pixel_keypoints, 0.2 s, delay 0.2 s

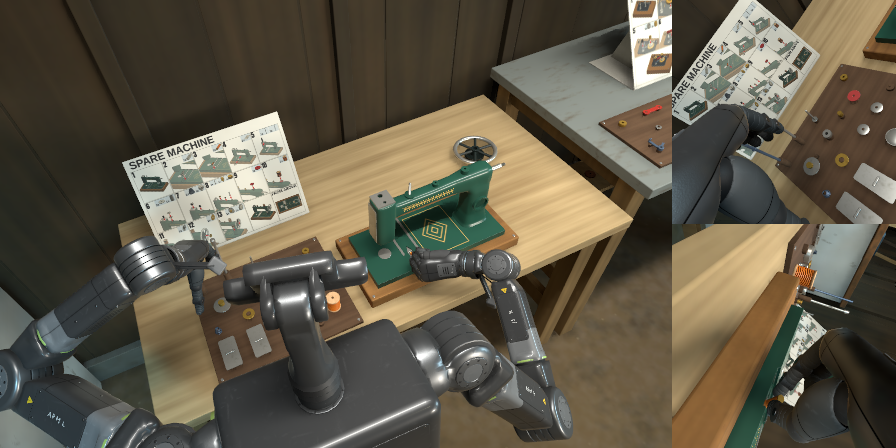R 201 84 1221, -34 -30 89, -90 37 -22, 0, tips 16 37 124, 16 55 125, 6 45 63, -10 43 56, -22 42 51. L -252 113 957, 8 66 75, -6 75 -66, 96, tips 15 12 123, 21 -106 124, 4 -106 125, -13 -107 122, -28 -104 102. Base. Camera 1036, -8 -66 -75

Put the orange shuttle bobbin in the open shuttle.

R605579503t501509497i501490496m500499500r500499500l500500500 L352527500t500500500m500500500
